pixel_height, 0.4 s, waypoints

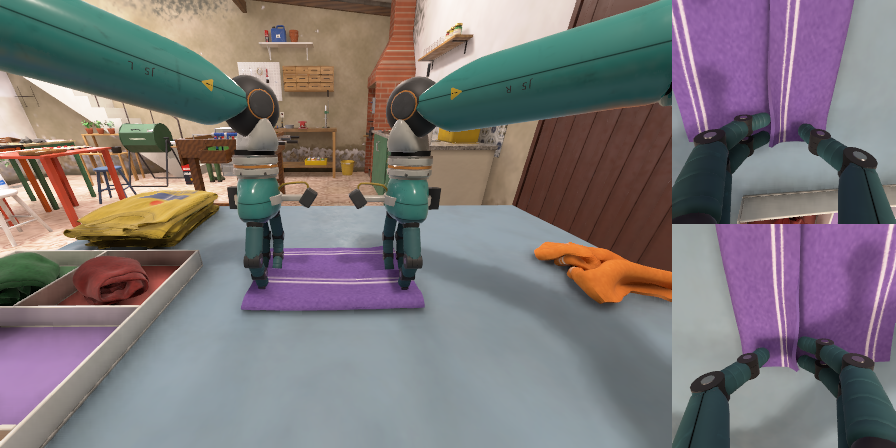R 102 223 319, 0 99 -11, -1 11 99, 31, tips 0 -25 145, 12 23 147, -12 23 147. L -110 222 318, 0 99 -11, 1 -11 -99, 30, tips 0 25 146, 12 -23 147, -12 -23 147. Base. Head 0 24. Camera 252, 0 41 91, 100 0 0

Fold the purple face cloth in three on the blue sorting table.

R399248061512500500503t500498500i500502500m500502500 L264248061511500501504t500502500i500498500m500498500 B500500500
